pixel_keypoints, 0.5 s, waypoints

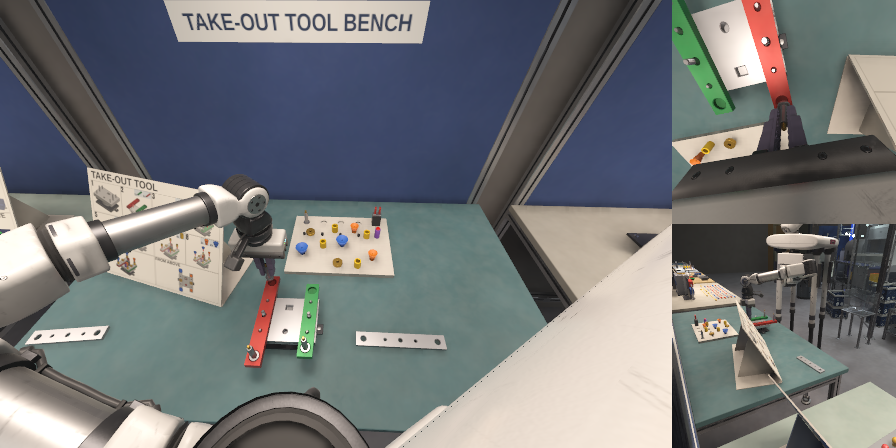R -166 111 611, -1 72 69, -100 -3 2, 11. Base. Camera 628, 0 -72 -70

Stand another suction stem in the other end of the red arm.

R423524521437573518429572518 B500500500
